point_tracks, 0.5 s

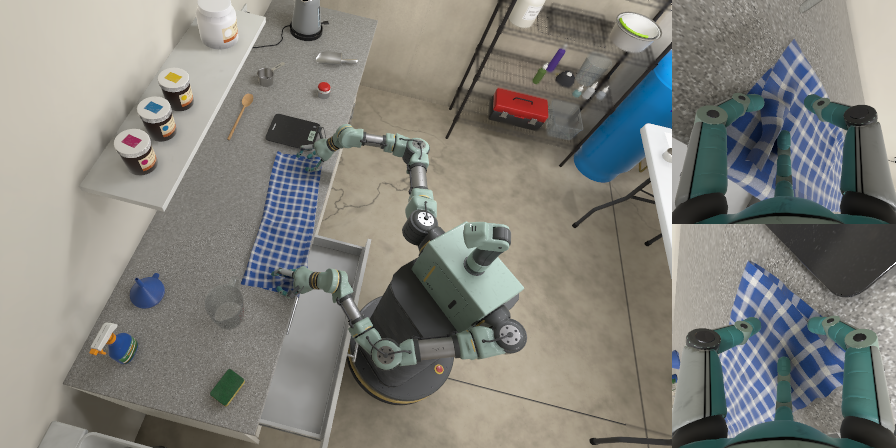R -131 -276 1779, -74 31 60, 67 43 61, 60, tips 0 -38 146, 33 20 147, -33 19 147. L -201 198 1496, -84 3 55, -47 -57 -68, 53, tips 0 35 147, 30 -17 147, -29 -17 147. Camera 2348, 10 -50 -86
0: (324.9, 147.4, 1.708)
1: (297.9, 154.0, 1.754)
2: (311.2, 163.8, 1.804)
3: (0.000, -0.038, 0.146)
4: (0.033, 0.020, 0.147)
5: (-0.033, 0.019, 0.147)
10: (305.9, 279.2, 1.430)
11: (273.8, 272.9, 1.471)
12: (285.0, 282.5, 1.520)
13: (0.000, 0.035, 0.147)
14: (0.030, -0.017, 0.147)
15: (-0.029, -0.017, 0.147)

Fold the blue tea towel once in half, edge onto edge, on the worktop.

0: (328.6, 149.8, 1.713)
1: (301.7, 155.9, 1.761)
2: (314.8, 165.8, 1.809)
4: (0.033, 0.019, 0.147)
10: (307.5, 280.5, 1.436)
11: (275.6, 274.3, 1.477)
12: (286.6, 283.7, 1.526)
13: (0.000, 0.034, 0.147)
14: (0.029, -0.018, 0.147)
